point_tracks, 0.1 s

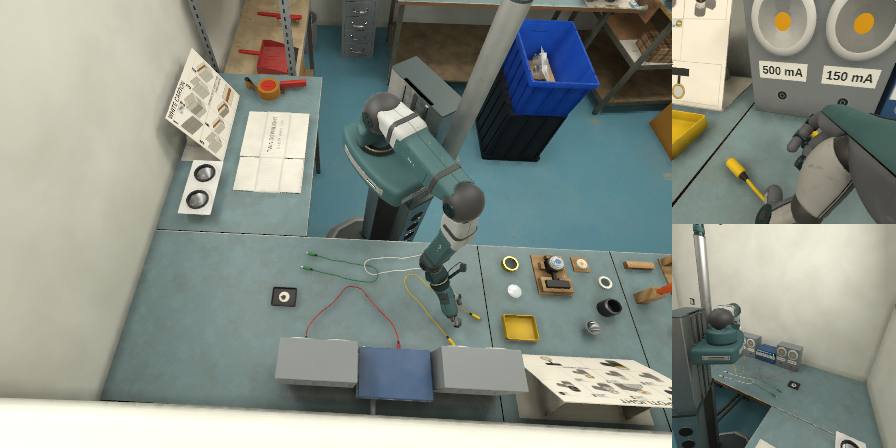R 440 313 1236, 63 45 64, -15 87 -46, 29, tips 16 16 107, 16 77 108, 7 44 74. Base. Camera 1267, 1 -47 -88
0: (445.2, 301.3, 1.160)
1: (459.6, 304.8, 1.247)
2: (459.7, 318.6, 1.225)
3: (0.016, 0.016, 0.107)
4: (0.016, 0.077, 0.108)
5: (0.007, 0.044, 0.074)
base: (0.000, 0.000, 0.000)

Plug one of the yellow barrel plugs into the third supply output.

0: (447.9, 302.6, 1.162)
1: (462.0, 306.6, 1.249)
2: (462.3, 318.5, 1.229)
3: (0.017, 0.026, 0.106)
4: (0.017, 0.072, 0.107)
base: (0.000, 0.000, 0.001)
